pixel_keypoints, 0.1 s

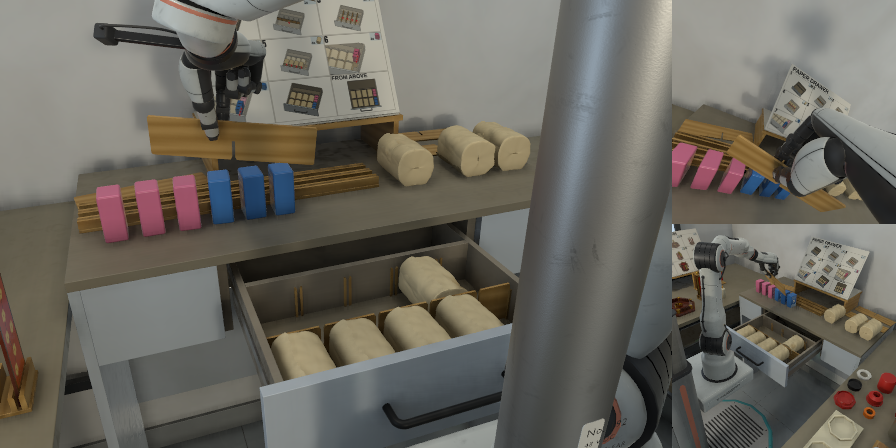R -192 -158 883, -9 69 72, -1 -72 70, 0, tips 21 53 176, 33 72 179, 8 73 178, -14 61 80, -31 59 72. Base. Camera 583, -1 -90 -44

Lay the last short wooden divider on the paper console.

R347245515352351517353336519t503525491i497487495m500488494r500500500l501500500 B500500500
